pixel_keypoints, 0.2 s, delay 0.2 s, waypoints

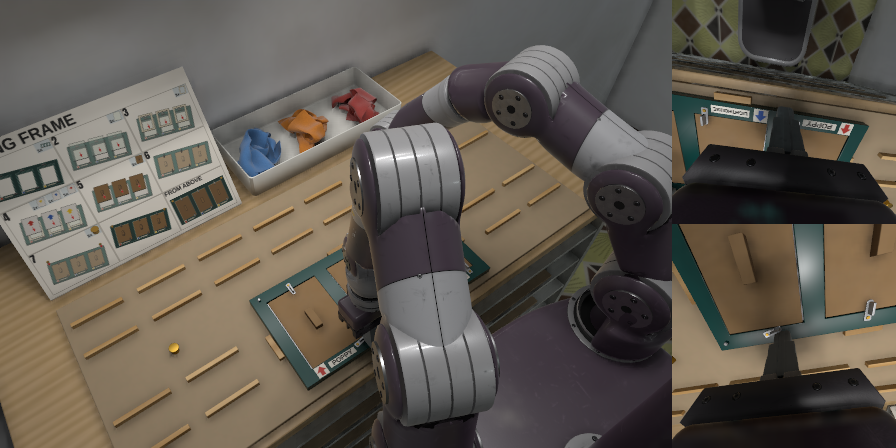R 102 -9 1045, 3 63 78, -83 45 -33, 0. L 61 192 879, 7 69 72, -83 44 -35, 0. Base. Camera 849, -2 -63 -78

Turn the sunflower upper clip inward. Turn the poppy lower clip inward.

R562431498562490498554497498 L524604501521671502531662502 B500500500
